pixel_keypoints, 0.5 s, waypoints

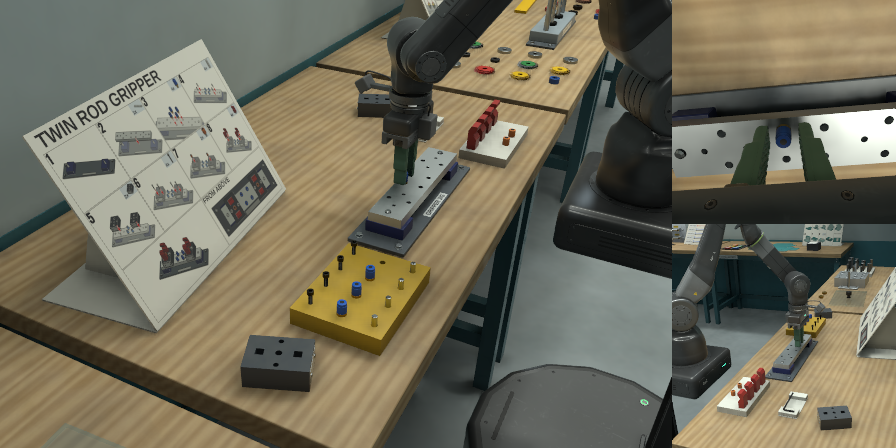R 118 -89 1176, -2 85 53, 46 -46 76, 26. Base. Camera 616, 1 -85 -53

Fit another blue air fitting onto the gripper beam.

R571307475561417474572399478 B500500500
